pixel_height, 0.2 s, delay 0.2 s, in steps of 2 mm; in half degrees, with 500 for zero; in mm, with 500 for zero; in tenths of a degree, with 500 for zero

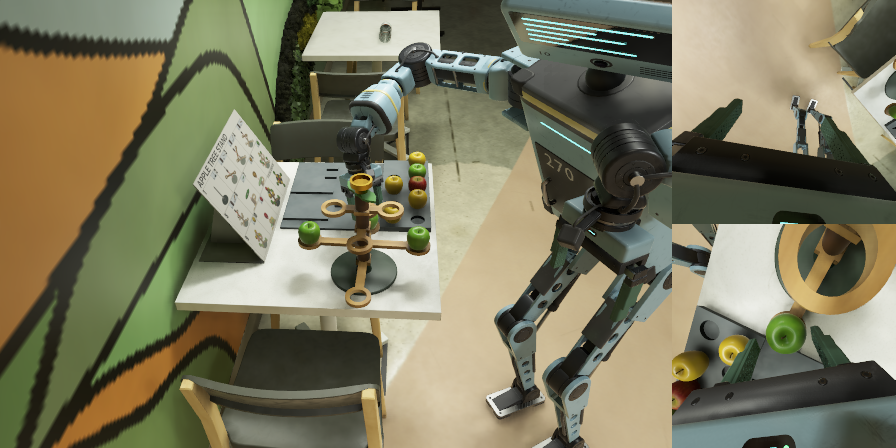R 39 921 1234, 15 96 -22, -84 1 -54, 72. L 331 572 568, 0 100 0, -39 0 92, 110. Base. Camera 1749, -3 61 79, 100 5 0

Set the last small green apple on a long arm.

R381187426490538496500 L586283588 B500500500
